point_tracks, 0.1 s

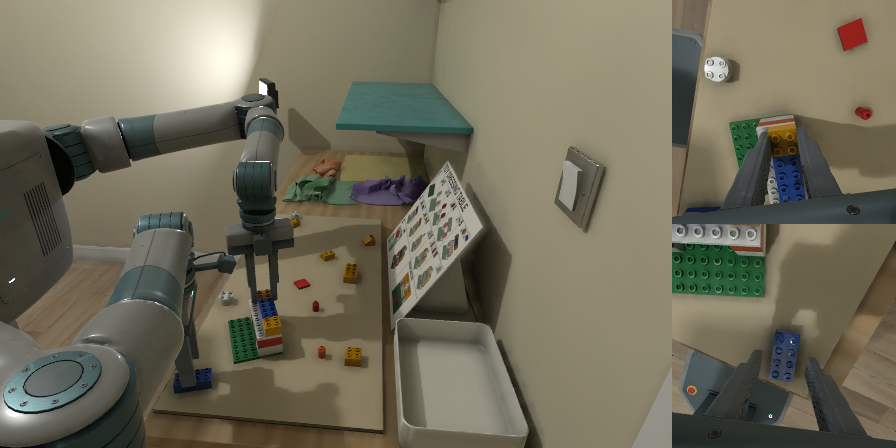R -258 250 733, -1 90 44, 21 43 -88, 52. L -154 151 886, -2 90 44, 95 -12 29, 30. Base. Camera 1384, 2 -90 -44
0: (178.3, 310.0, 0.680)
1: (190.8, 350.3, 0.765)
2: (186.8, 380.4, 0.702)
10: (259.4, 244.7, 0.834)
11: (274.7, 291.8, 0.894)
12: (251.1, 295.9, 0.879)
base: (0.000, 0.000, 0.000)

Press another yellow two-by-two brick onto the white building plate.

0: (178.7, 310.1, 0.680)
1: (191.0, 350.4, 0.765)
2: (187.1, 380.5, 0.702)
10: (259.9, 249.7, 0.839)
11: (267.9, 297.6, 0.894)
12: (258.5, 299.2, 0.889)
